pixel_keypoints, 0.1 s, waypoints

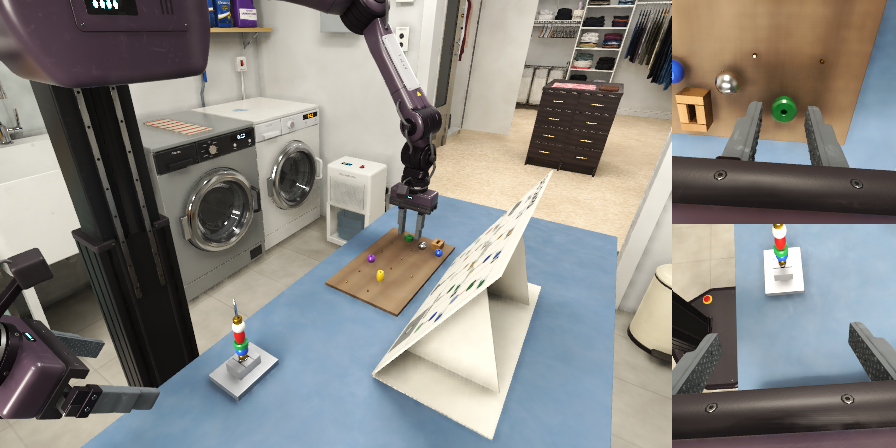R -251 168 427, 39 40 83, 81 27 -51, 110. L 194 19 987, -1 88 47, -81 -28 51, 37. Base. Camera 510, 0 -88 -47

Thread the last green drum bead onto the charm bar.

R161702500 L576451504563508503582517503 B500500500
